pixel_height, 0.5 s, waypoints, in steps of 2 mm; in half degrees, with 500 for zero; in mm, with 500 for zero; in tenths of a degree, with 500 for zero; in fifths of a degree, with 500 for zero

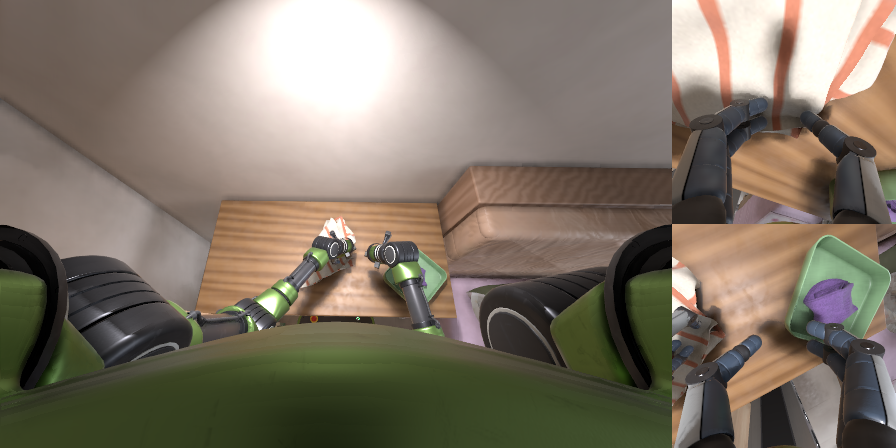R 178 877 239, 27 96 9, 91 -23 -34, 49, tips 0 -34 146, 12 33 147, -12 33 146. L 27 1000 290, 0 100 0, 88 0 48, 36, tips 0 27 145, 12 -26 146, -12 -26 147. Base. Head 0 66. Camera 1821, 0 91 41, 100 0 0

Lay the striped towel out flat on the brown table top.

R382259472500500500499i500500500m500500500 L342256403500500500499t500500500i500500500m500500500 B500500500 E500500
